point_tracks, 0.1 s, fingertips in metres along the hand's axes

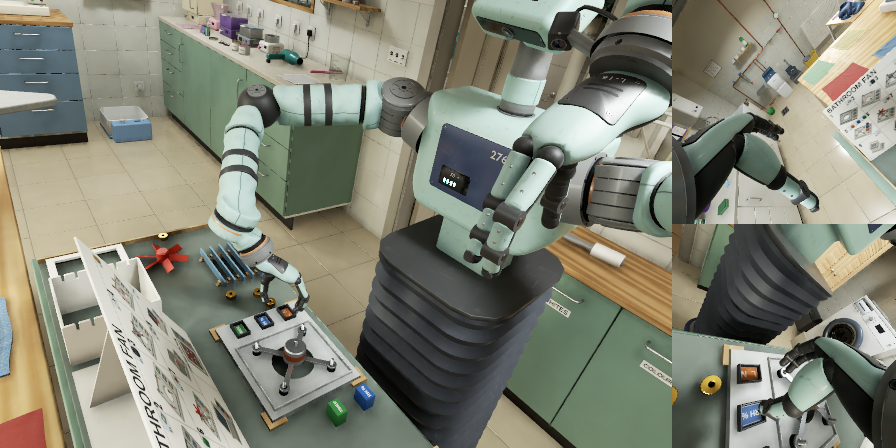R -107 154 870, -14 86 49, 98 19 -5, 51, tips 13 7 104, 18 71 105, 3 70 105. L 130 6 309, -14 85 50, 75 -24 62, 81, tips 13 10 103, 18 -89 104, 3 -90 105. Base. Camera 1512, 14 -85 -51
0: (286.0, 250.6, 0.811)
1: (263.4, 297.4, 0.872)
2: (298.3, 304.5, 0.868)
3 thumb: (0.013, 0.007, 0.104)
4 index: (0.018, 0.071, 0.105)
5 middle: (0.003, 0.070, 0.105)
10: (593.8, 53.8, 0.249)
11: (551.3, 215.6, 0.340)
12: (480.7, 252.4, 0.278)
13 thumb: (0.013, 0.010, 0.103)
14 index: (0.018, -0.089, 0.104)
15 middle: (0.003, -0.090, 0.105)
base: (0.000, 0.000, 0.000)

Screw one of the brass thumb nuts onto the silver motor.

0: (282.7, 248.0, 0.829)
1: (260.0, 295.5, 0.885)
2: (295.3, 299.0, 0.891)
4 index: (0.017, 0.070, 0.105)
5 middle: (0.003, 0.071, 0.105)
10: (594.0, 53.8, 0.249)
11: (551.4, 215.6, 0.340)
12: (480.9, 252.4, 0.278)
